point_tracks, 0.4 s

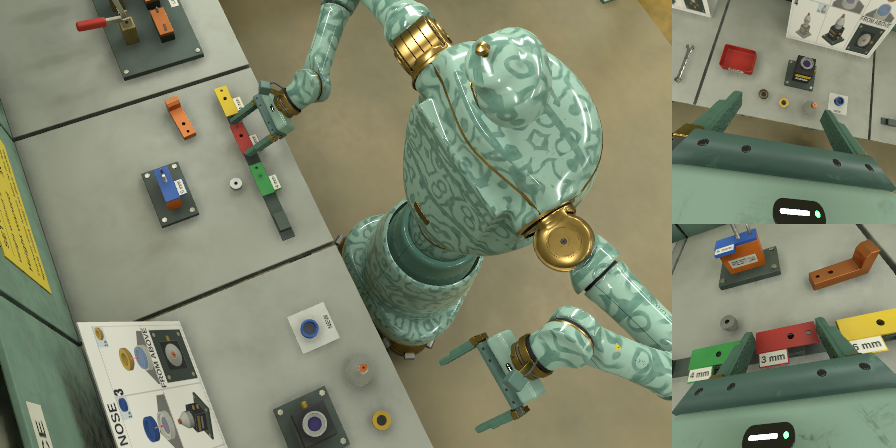R -223 -213 1501, -80 50 32, -42 -86 29, 84. L 217 283 1047, -65 54 53, -44 -84 33, 110. Base. Camera 1376, 11 -36 -93
0: (280.9, 106.5, 1.463)
1: (250.5, 152.4, 1.486)
2: (234.2, 117.0, 1.517)
10: (522.1, 361.1, 0.983)
11: (445.3, 356.4, 1.069)
12: (484.3, 428.2, 1.026)
base: (0.000, 0.000, 0.000)

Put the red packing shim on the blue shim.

0: (262.2, 110.8, 1.401)
1: (229.6, 156.1, 1.427)
2: (215.4, 123.6, 1.454)
10: (522.0, 361.3, 0.983)
11: (445.2, 356.5, 1.069)
12: (484.2, 428.4, 1.026)
